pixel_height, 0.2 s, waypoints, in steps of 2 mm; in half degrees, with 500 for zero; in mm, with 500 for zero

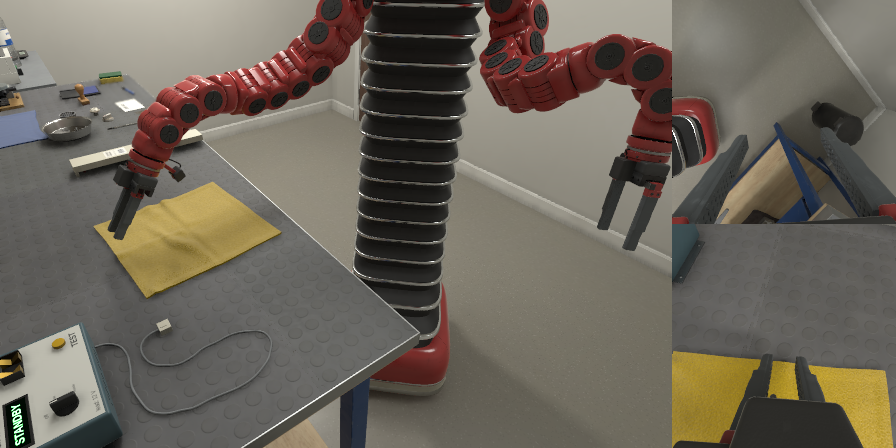R -461 526 721, -45 80 -40, -67 0 74, 24. L 507 463 621, -10 97 -22, -8 -23 -97, 80. Camera 1496, 0 58 81, 100 0 0

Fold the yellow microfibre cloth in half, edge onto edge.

R128240489500500500500 L616232516
